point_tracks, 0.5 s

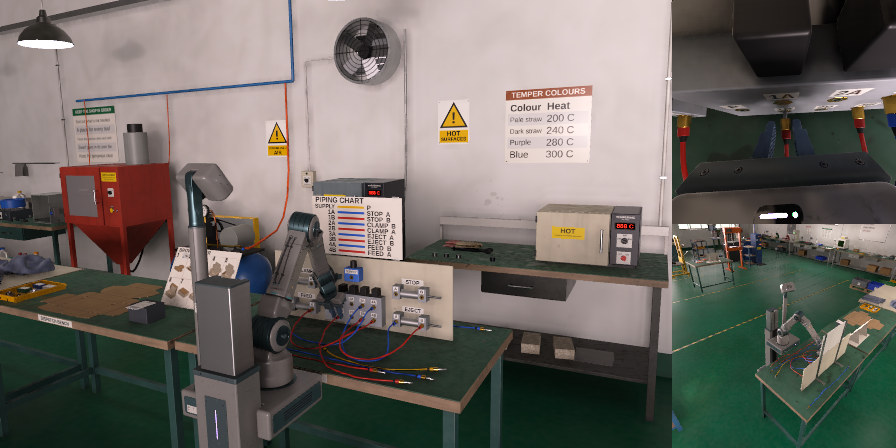R 6 383 2344, 26 79 56, 88 5 -47, 24. Base. Camera 1625, -3 -99 -16
0: (328.8, 293.7, 2.277)
1: (331.8, 313.4, 2.354)
2: (340.9, 314.6, 2.334)
base: (0.000, 0.000, 0.000)

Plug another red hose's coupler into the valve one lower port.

0: (327.6, 294.6, 2.268)
1: (330.7, 314.1, 2.347)
2: (340.4, 315.5, 2.325)
base: (0.000, 0.000, -0.001)
